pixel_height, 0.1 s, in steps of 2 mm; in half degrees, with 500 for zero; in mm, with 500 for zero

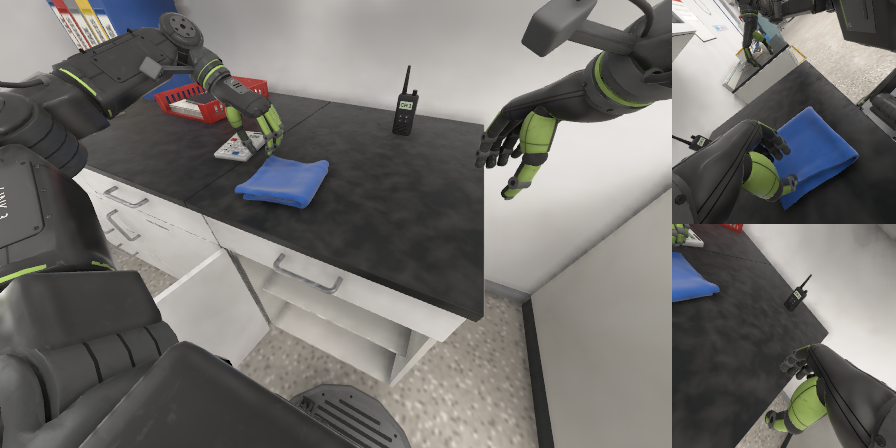R 235 180 283, -1 100 1, 5 -1 100, 62, tips 15 8 124, 21 85 126, 4 85 125, -13 86 122, -27 88 109. L -170 239 477, 11 99 -4, -95 12 30, 29, tips 15 -25 124, 21 -69 125, 4 -69 125, -13 -70 121, -28 -72 110. Camera 1195, 0 71 70, 100 0 0

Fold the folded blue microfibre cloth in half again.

R496173507t500500500i500500500m500500500r500500500l500500500 L259150471498498493496t500498500i500503500m500502500r500503500l500504500
